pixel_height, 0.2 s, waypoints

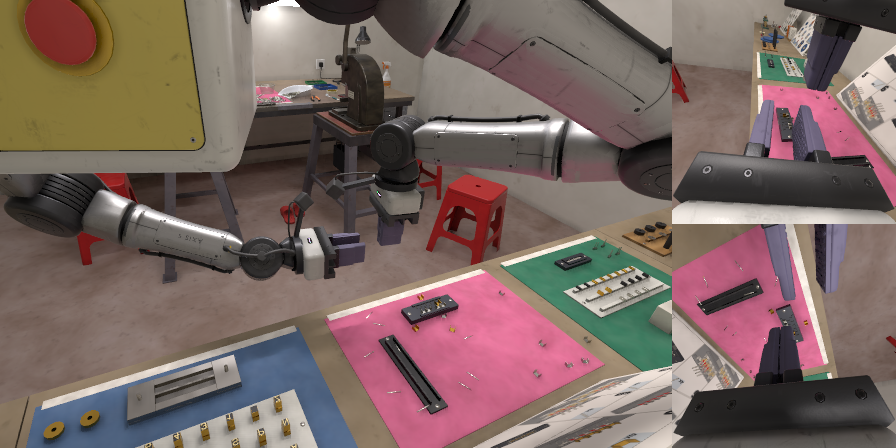R 107 354 565, 0 100 0, -24 0 97, 0. L 49 392 582, 97 0 26, 26 -1 -97, 24. Base. Camera 554, 2 51 86, 100 -3 0

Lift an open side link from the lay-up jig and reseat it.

R388236199500500500500 L369250161501501500500 B500500500
